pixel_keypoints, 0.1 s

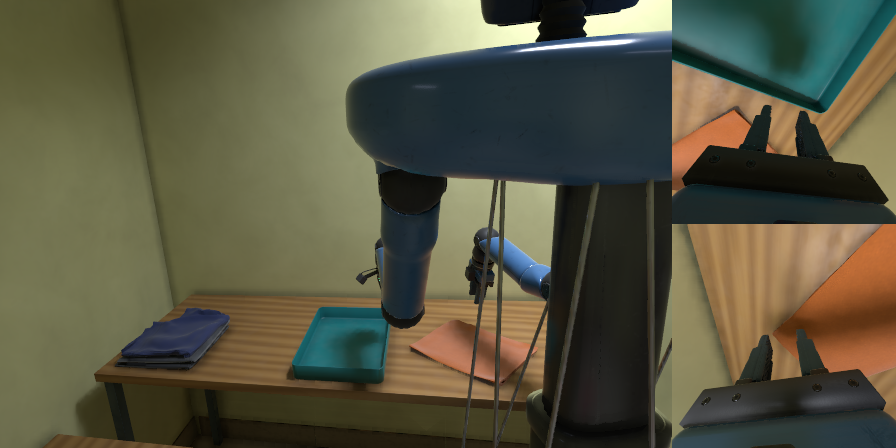R 466 239 1388, 2 86 51, 9 51 -86, 36. L 168 264 1368, 6 86 51, -11 -50 86, 36. Base. Camera 746, -7 -96 -25

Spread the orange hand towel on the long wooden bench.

R644562500 L550575500 B499479531
